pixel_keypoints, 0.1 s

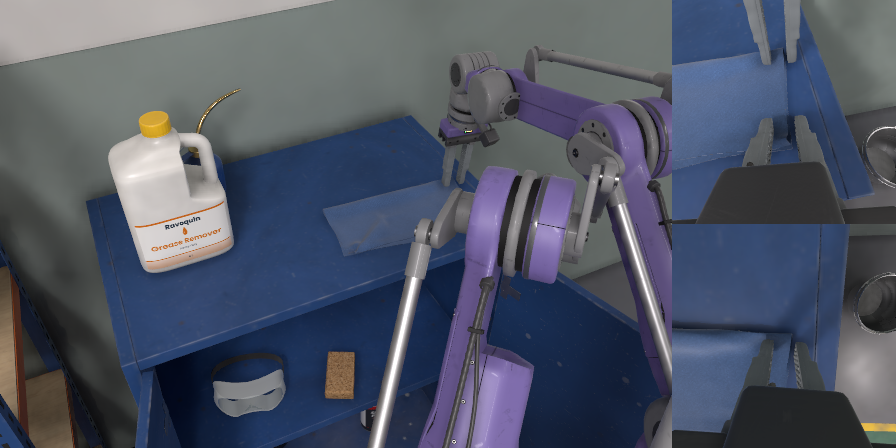R 237 -92 1263, -2 73 68, 95 -19 23, 21. L 270 -29 1183, -23 2 97, 95 -19 23, 21. Camera 1680, -3 -76 -65

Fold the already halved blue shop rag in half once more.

R625357500 L672472500650473500631479500
